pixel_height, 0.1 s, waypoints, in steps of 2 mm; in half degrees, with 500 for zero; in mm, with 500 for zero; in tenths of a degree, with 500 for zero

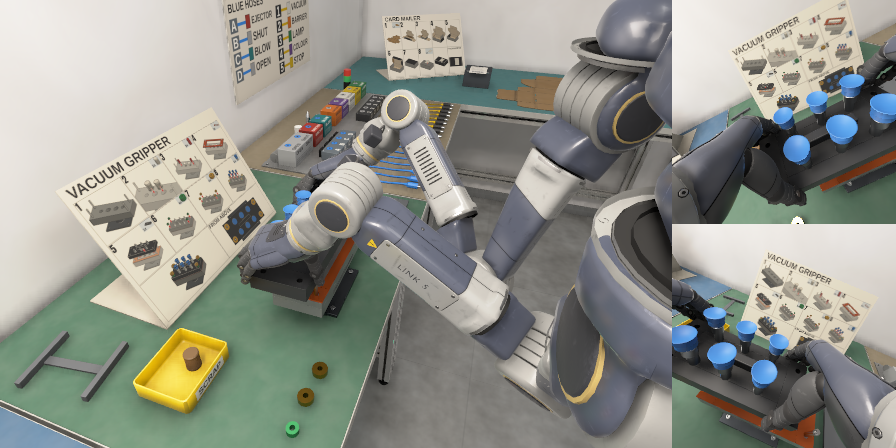R -22 442 657, -15 94 -30, -94 -4 33, 91, tips 15 -6 125, 21 100 126, 4 99 126, -12 99 122, -28 96 107. L -74 448 507, 8 97 23, 95 0 -33, 91, tips 15 4 125, 21 -102 125, 4 -102 125, -13 -102 122, -28 -99 105. Base. Camera 1411, 0 57 82, 100 0 0

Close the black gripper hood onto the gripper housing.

R328206484502500500486t498550498i499471503m501482500r501492501 L295258481501500499486t501461500i499516503m500516500r500510502l500500500 B500500500
